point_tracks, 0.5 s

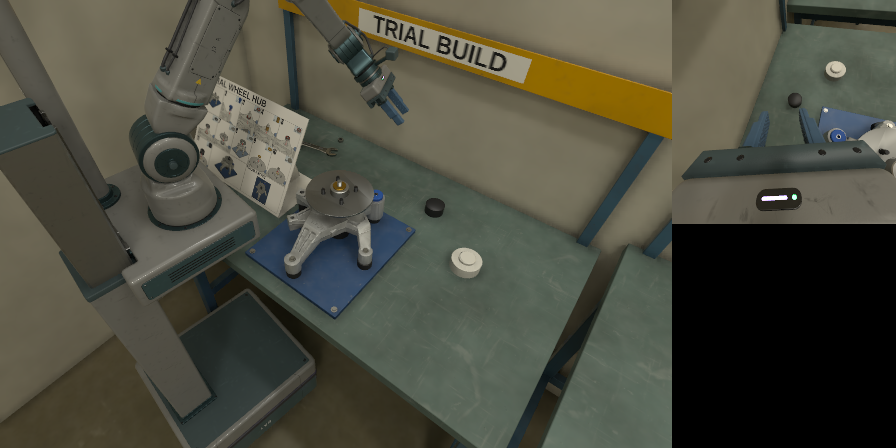R 170 -287 1080, 66 64 39, -33 72 -61, 43. Base. Camera 882, 1 -68 -73
0: (371.4, 77.7, 1.032)
1: (402.7, 106.9, 1.099)
2: (397.1, 120.2, 1.061)
base: (0.000, 0.000, 0.000)

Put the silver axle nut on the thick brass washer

0: (372.4, 93.6, 1.115)
1: (396.0, 129.0, 1.173)
2: (378.6, 139.2, 1.157)
